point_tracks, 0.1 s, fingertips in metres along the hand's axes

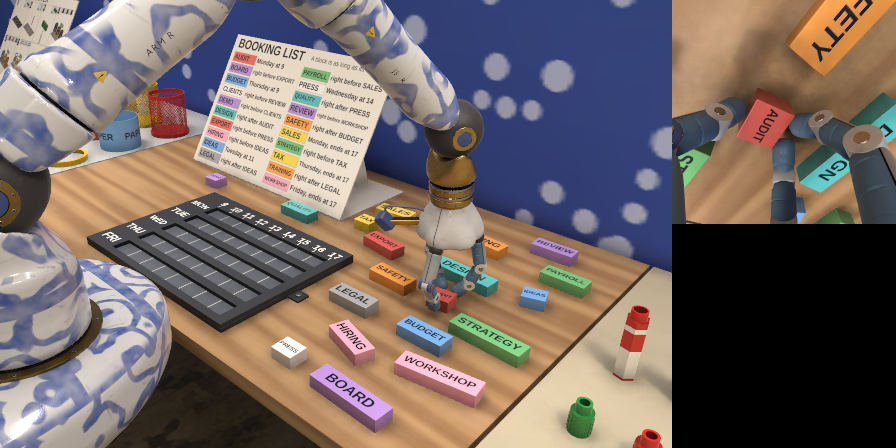R 163 93 927, 6 85 53, 59 -46 67, 28, tips 0 -39 147, 12 7 146, -12 7 146. Base. Camera 514, 1 -90 -44
0: (449.2, 216.6, 0.864)
1: (438.5, 295.2, 0.911)
2: (454.0, 278.0, 0.944)
3 thumb: (0.000, -0.039, 0.147)
4 index: (0.012, 0.007, 0.146)
5 middle: (-0.012, 0.007, 0.146)
base: (0.000, 0.000, 0.000)

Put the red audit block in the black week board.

0: (449.2, 216.6, 0.864)
1: (439.3, 294.4, 0.913)
2: (453.3, 278.7, 0.942)
3 thumb: (0.000, -0.032, 0.147)
4 index: (0.012, 0.006, 0.146)
5 middle: (-0.012, 0.006, 0.146)
